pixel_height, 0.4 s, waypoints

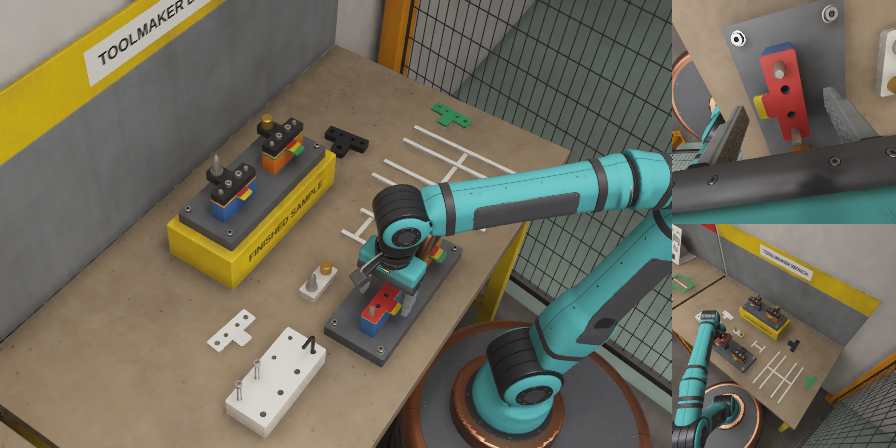R 169 1201 868, 0 100 0, -84 0 54, 78. Camera 1292, 5 76 65, 100 -7 0

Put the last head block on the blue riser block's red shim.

R389271129500492500512
